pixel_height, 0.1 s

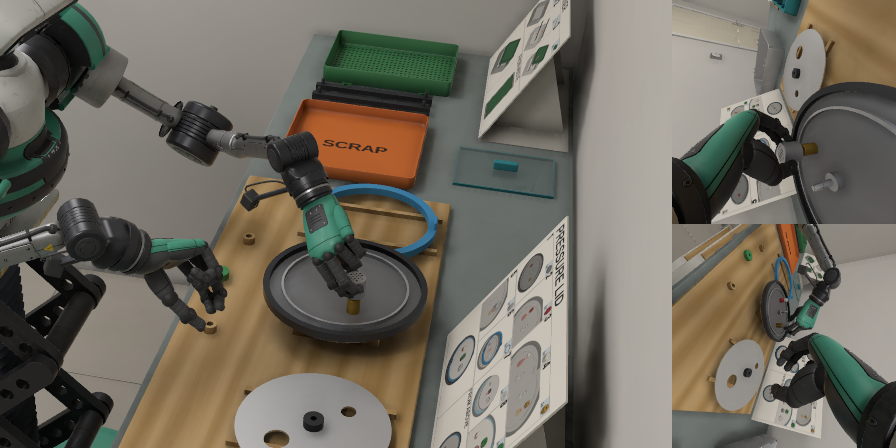R -120 931 1194, 59 77 -25, 38 0 92, 27, tips 15 25 125, 24 68 125, 6 68 125, -10 40 66, -22 39 60. L 88 1022 1405, 62 78 -3, 5 0 100, 25, tips 15 -25 124, 25 -65 126, 6 -65 125, -10 -43 56, -22 -42 51. Base. Camera 1149, 3 55 84, 100 -6 0

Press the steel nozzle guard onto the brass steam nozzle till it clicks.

R204311218500500500499t500500500m500500500r500500500l501500500 L352283122500500502485t502475492i498513496m499511496r500500500l501500500
